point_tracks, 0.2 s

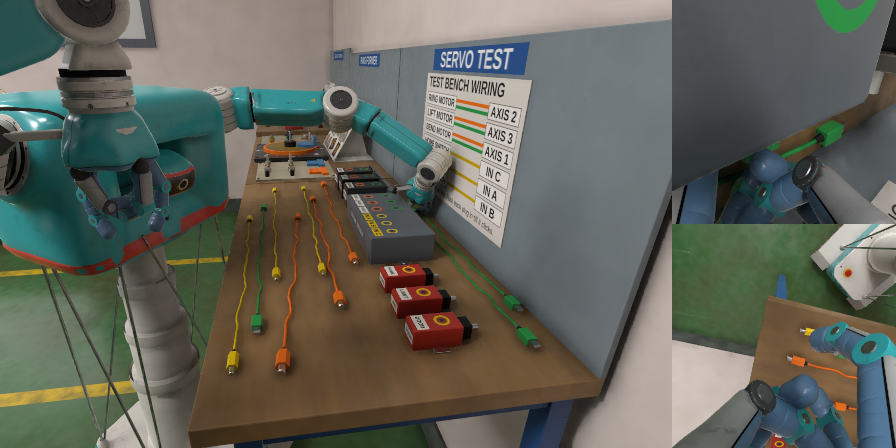R -219 9 408, 0 92 39, 38 -36 85, 0, tips 0 26 80, 32 0 123, 0 32 123, 15 0 93. L 234 -59 1182, -9 43 90, -81 -55 18, 0, tips 0 -25 80, 25 0 123, 0 -25 123, 15 0 94. Base. Camera 1256, 0 -92 -39
0: (102.7, 115.3, 0.361)
1: (121.1, 235.0, 0.400)
2: (136.9, 227.8, 0.417)
3: (0.000, 0.026, 0.080)
4: (0.032, 0.000, 0.123)
5: (0.000, 0.032, 0.123)
6: (0.015, 0.000, 0.093)
10: (422.5, 183.5, 1.074)
11: (408.1, 202.1, 1.183)
12: (413.6, 205.6, 1.180)
13: (0.000, -0.025, 0.080)
14: (0.025, 0.000, 0.123)
15: (0.000, -0.025, 0.123)
16: (0.015, 0.000, 0.094)
base: (0.000, 0.000, 0.000)

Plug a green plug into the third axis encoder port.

0: (102.5, 115.2, 0.362)
1: (120.9, 234.9, 0.400)
2: (136.7, 227.8, 0.417)
3: (0.000, 0.023, 0.084)
6: (0.018, 0.000, 0.085)
10: (422.8, 183.9, 1.073)
11: (408.4, 202.5, 1.183)
12: (413.9, 206.1, 1.179)
13: (0.000, -0.023, 0.085)
16: (0.019, 0.000, 0.086)
